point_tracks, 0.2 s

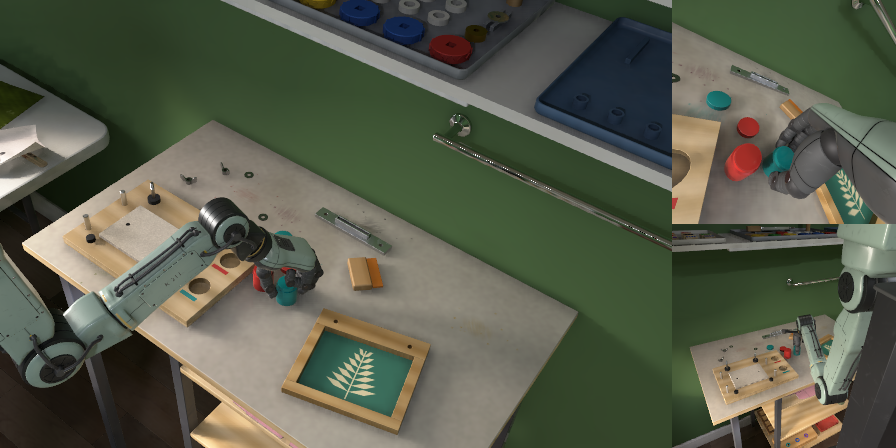R -96 122 1472, -5 72 69, 92 -24 32, 37, tips 19 26 148, 31 82 151, 8 83 150, -14 52 68. Base. Camera 1148, 5 -72 -69
0: (287.0, 242.2, 1.389)
1: (272.7, 288.9, 1.463)
2: (300.1, 281.3, 1.481)
3: (0.019, 0.026, 0.148)
4: (0.031, 0.082, 0.151)
5: (0.008, 0.083, 0.150)
6: (-0.014, 0.052, 0.068)
base: (0.000, 0.000, 0.000)

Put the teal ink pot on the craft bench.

0: (286.4, 241.6, 1.389)
1: (271.7, 288.5, 1.462)
2: (299.8, 280.6, 1.481)
3: (0.019, 0.025, 0.148)
4: (0.031, 0.083, 0.150)
6: (-0.014, 0.051, 0.067)
